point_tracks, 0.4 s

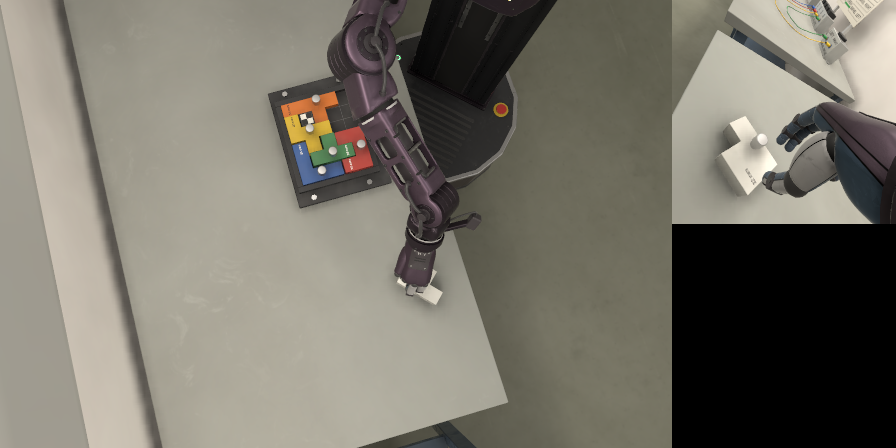R 153 90 1043, 0 15 99, -18 97 -14, 33, tips 13 16 104, 18 62 105, 4 62 105, -7 27 57, -16 28 52. Base. Camera 1130, 0 -16 -99
0: (425.9, 265.9, 0.924)
1: (417.7, 256.5, 1.047)
2: (413.1, 284.2, 1.039)
3: (0.013, 0.016, 0.104)
4: (0.018, 0.062, 0.105)
5: (0.004, 0.062, 0.105)
6: (-0.007, 0.027, 0.057)
7: (-0.016, 0.028, 0.052)
base: (0.000, 0.000, 0.000)

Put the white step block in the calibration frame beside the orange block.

0: (434.3, 279.0, 0.921)
1: (424.2, 269.1, 1.044)
2: (421.9, 297.1, 1.035)
3: (0.012, 0.016, 0.104)
